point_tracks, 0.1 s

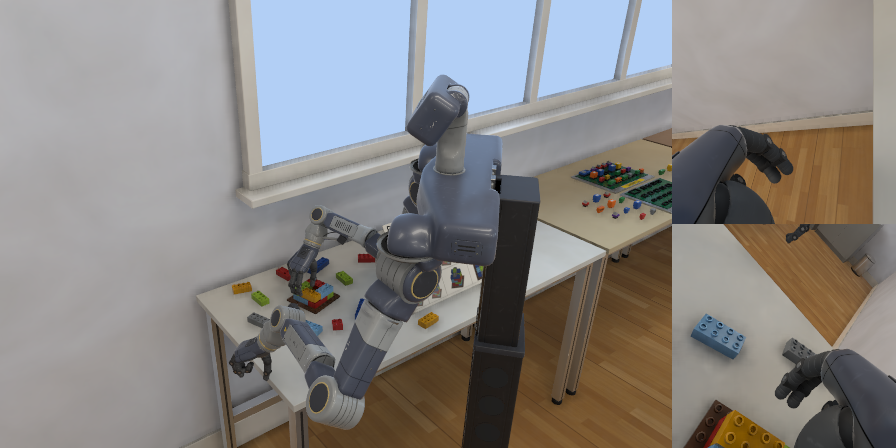R -100 207 1935, 1 89 45, -62 36 -70, 51, tips 15 13 124, 23 80 125, 6 79 125, -10 41 60, -22 40 55. L -217 396 1579, 1 89 46, 95 13 -29, 52, tips 15 -14 125, 24 -80 125, 7 -80 126, -10 -40 66, -21 -39 59. Base. Camera 1917, -1 -89 -46
0: (303.1, 254.6, 1.880)
1: (311.4, 281.8, 1.960)
2: (297.0, 291.4, 1.910)
3: (0.015, 0.013, 0.124)
4: (0.023, 0.080, 0.125)
5: (0.006, 0.079, 0.125)
6: (-0.010, 0.041, 0.060)
7: (-0.022, 0.040, 0.055)
10: (249.5, 336.1, 1.524)
11: (265.4, 375.2, 1.569)
12: (240.8, 369.6, 1.590)
13: (0.015, -0.014, 0.125)
14: (0.024, -0.080, 0.125)
15: (0.007, -0.080, 0.126)
16: (-0.010, -0.040, 0.066)
17: (-0.021, -0.039, 0.059)
base: (0.000, 0.000, 0.000)

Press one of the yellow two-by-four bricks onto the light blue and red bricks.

0: (301.3, 258.5, 1.870)
1: (309.8, 285.7, 1.949)
2: (295.2, 295.6, 1.899)
5: (0.006, 0.080, 0.125)
6: (-0.010, 0.041, 0.064)
7: (-0.022, 0.040, 0.058)
10: (249.5, 336.1, 1.524)
11: (265.3, 375.2, 1.569)
12: (240.8, 369.6, 1.590)
13: (0.016, -0.014, 0.125)
17: (-0.021, -0.039, 0.060)
